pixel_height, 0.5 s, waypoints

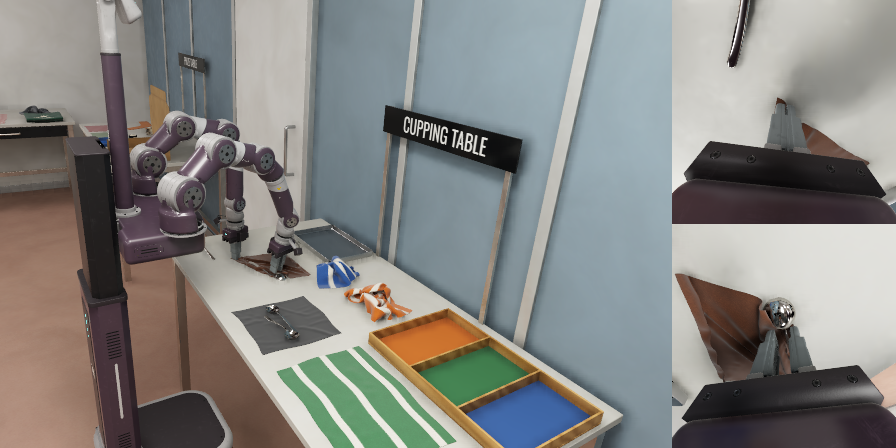R -174 848 1714, -20 97 14, -59 -1 -81, 19. L -349 872 1850, 0 100 0, 62 0 78, 2. Base. Camera 885, 2 36 93, 100 -6 0

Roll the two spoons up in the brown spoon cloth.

R273267034500501500497 L235255011500500500498 B500500500
